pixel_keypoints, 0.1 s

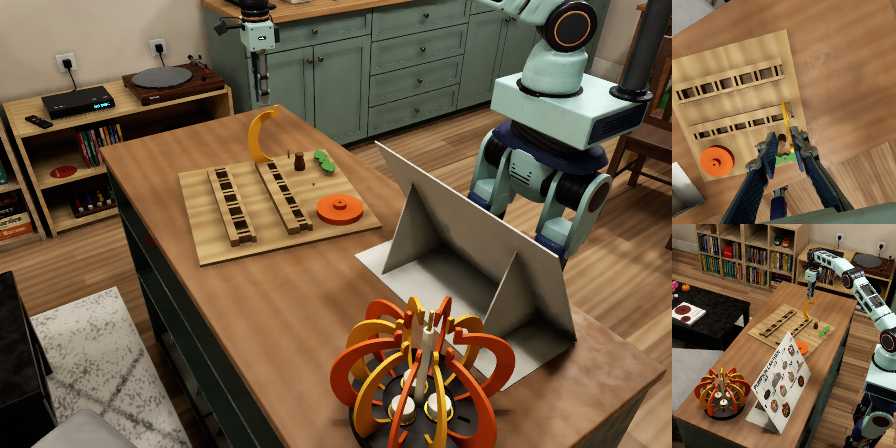R -185 -322 1311, 0 82 57, -37 -53 76, 24. Base. Camera 716, 0 -82 -58

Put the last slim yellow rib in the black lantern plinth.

R421235505426311504422302505
